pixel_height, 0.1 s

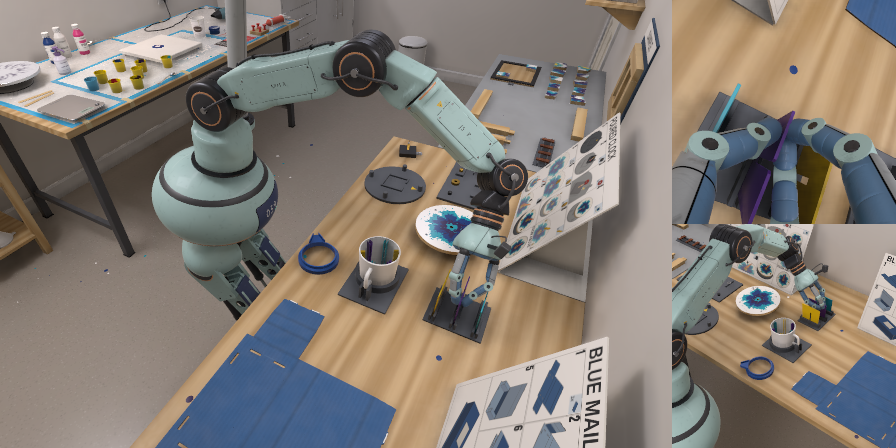R 255 659 532, -30 75 -59, -88 1 47, 3, tips 0 -11 147, 8 5 148, -7 5 148. Base. Camera 737, 0 66 75, 100 -1 0

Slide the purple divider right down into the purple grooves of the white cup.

R460296078500500500497t500517489i480488483m520488483 B500500500
